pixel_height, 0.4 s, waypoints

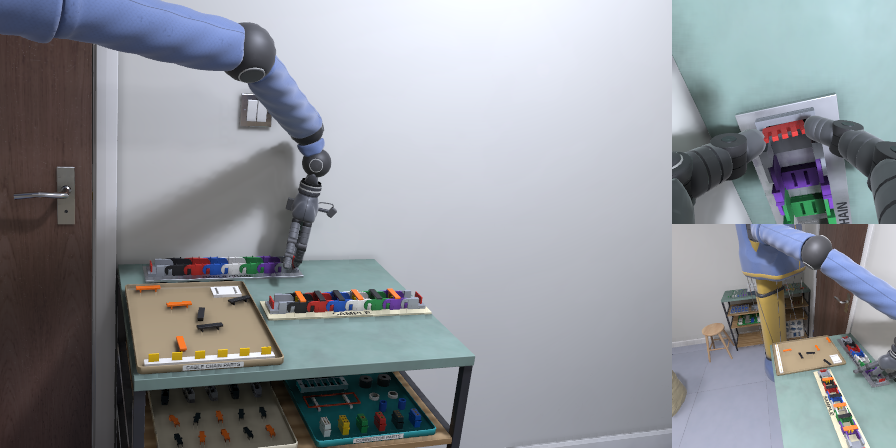R -54 668 1898, -16 99 0, 3 1 -100, 80, tips 0 -27 176, 15 26 179, -15 126 156. Base. Camera 717, 3 29 96, 100 -10 0

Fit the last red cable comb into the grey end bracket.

R292255048499500499485t500511497i500485496m500502498 B500500500
